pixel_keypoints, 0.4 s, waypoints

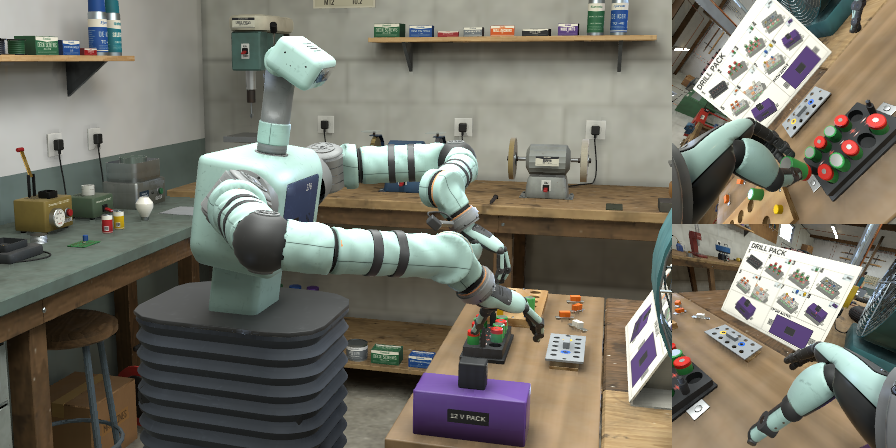R 283 179 1463, 7 76 65, 99 2 -14, 81, tips 13 -10 103, 18 89 104, 3 90 105. L 296 113 1718, 0 98 21, -95 -6 31, 14, tips 13 -25 105, 18 -51 106, 3 -54 105. Base. Camera 542, 0 -98 -18

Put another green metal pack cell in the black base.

R671581500 L642506458635599456646600458t502488497i499509497m500504499 B500500500
